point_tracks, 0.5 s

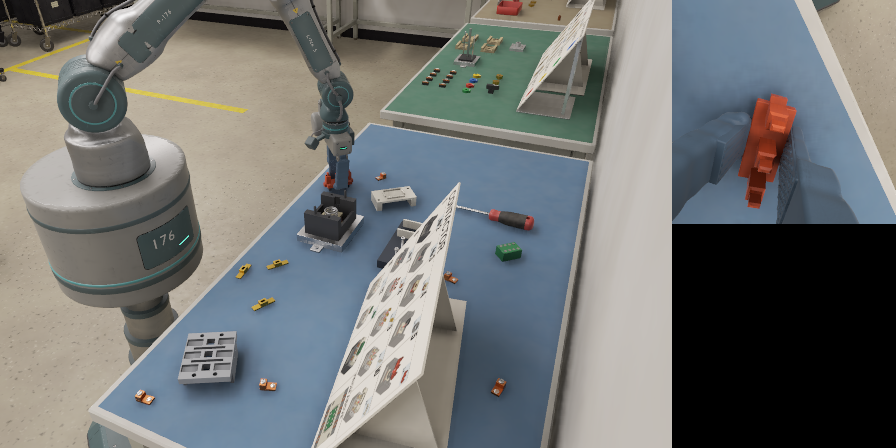R 0 -121 1415, 1 77 63, -32 -60 73, 28. Base. Camera 732, -2 -82 -57
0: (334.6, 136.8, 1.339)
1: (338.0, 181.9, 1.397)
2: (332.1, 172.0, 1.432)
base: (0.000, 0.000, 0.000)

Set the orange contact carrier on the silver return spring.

0: (333.4, 110.9, 1.284)
1: (335.3, 156.0, 1.352)
2: (332.3, 152.0, 1.367)
